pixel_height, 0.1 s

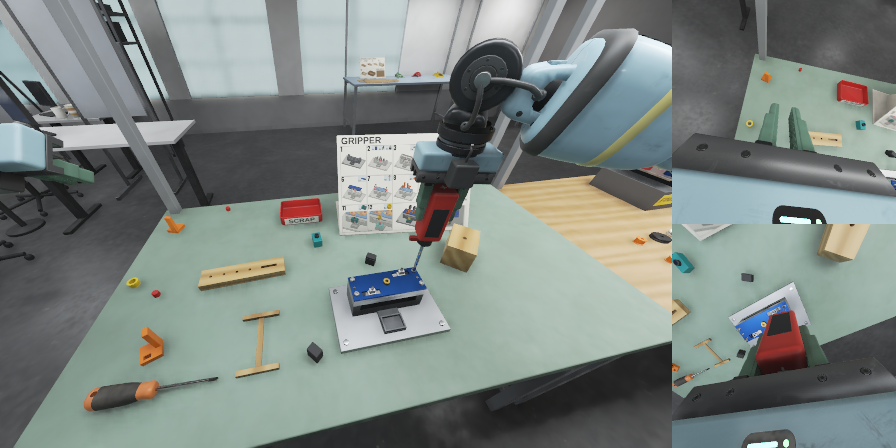R 178 244 321, 0 100 1, 100 0 -5, 42. L -422 175 326, -11 70 71, 99 0 15, 16. Base. Head 0 40. Camera 491, 0 64 76, 100 0 0

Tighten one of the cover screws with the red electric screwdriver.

R432215239499500500490 L075176316 B500500500 E501500
